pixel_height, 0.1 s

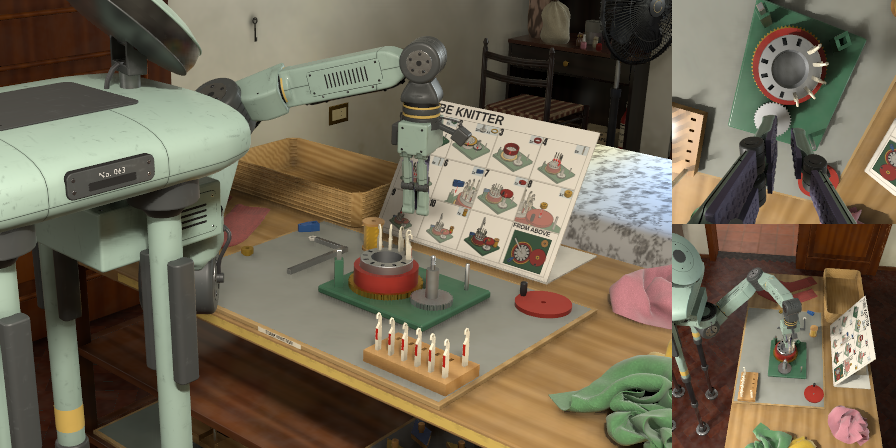R 148 566 1653, 1 100 0, 42 0 91, 13. Base. Camera 763, 0 34 94, 100 -1 0

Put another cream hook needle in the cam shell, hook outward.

R427202214500544501500 B500500500
